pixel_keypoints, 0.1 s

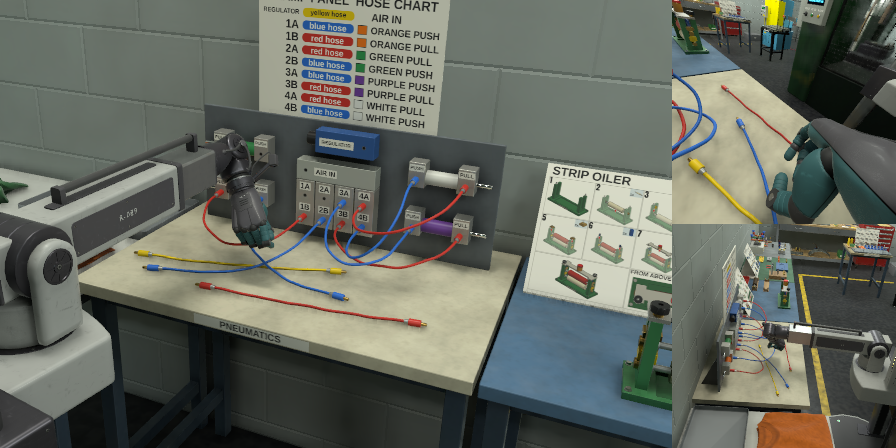R -142 48 1545, 37 80 48, 8 49 -87, 5, tips 18 30 104, 18 65 105, 7 36 86, -8 31 78, -18 33 70. Base. Camera 719, 4 -92 -38

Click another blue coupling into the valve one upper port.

R431477492454541486454548490i500500500m500500500r500501499l500500500 B500500500
